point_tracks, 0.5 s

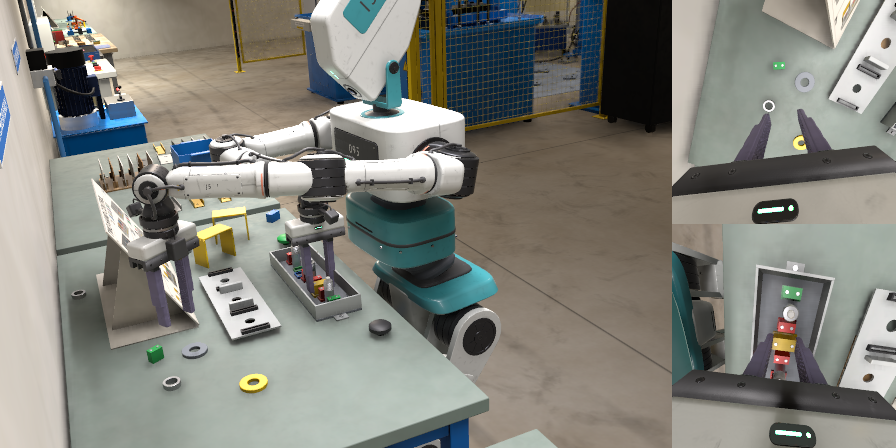R -37 141 1620, 8 93 36, -92 21 -33, 39. L -305 169 1317, 8 93 37, 58 -34 74, 50. Base. Camera 1606, -8 -93 -37
0: (314.8, 236.0, 1.576)
1: (331.0, 280.1, 1.629)
2: (307.7, 286.0, 1.610)
10: (164.9, 254.5, 1.273)
11: (188.9, 303.8, 1.342)
12: (161.4, 319.8, 1.291)
base: (0.000, 0.000, 0.000)

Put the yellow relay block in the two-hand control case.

0: (315.4, 241.0, 1.580)
1: (329.3, 285.3, 1.632)
2: (310.3, 290.1, 1.616)
10: (164.9, 254.4, 1.273)
11: (188.9, 303.7, 1.343)
12: (161.4, 319.7, 1.291)
